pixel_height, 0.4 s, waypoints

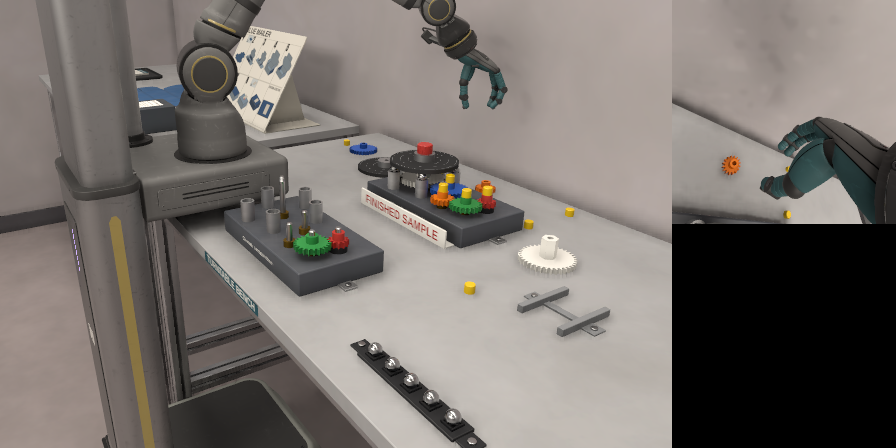R 292 258 1223, 0 100 0, 99 0 16, 41, tips 13 12 104, 18 65 105, 4 66 105. Base. Camera 457, 0 40 92, 100 0 0

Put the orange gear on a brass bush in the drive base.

R478102199500500500501t500500500i500500500m500500500 B508500500
